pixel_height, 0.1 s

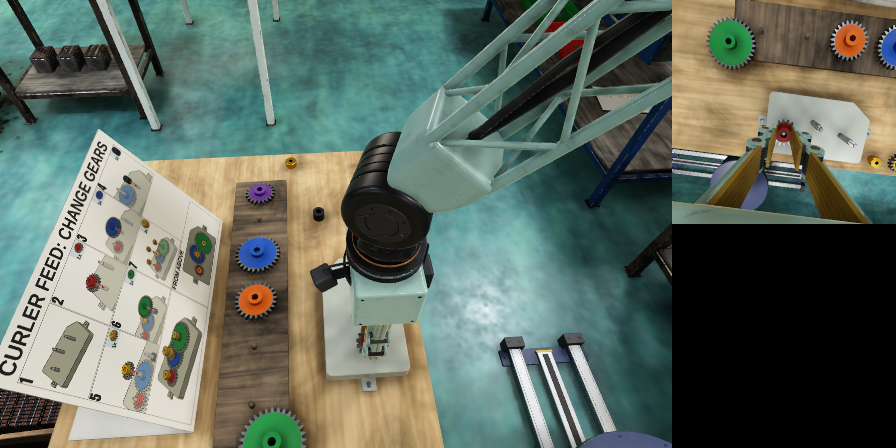R 54 640 278, 0 100 0, -6 0 100, 26. Base. Camera 719, 0 78 62, 100 1 0

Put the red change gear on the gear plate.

R371335077500500500492
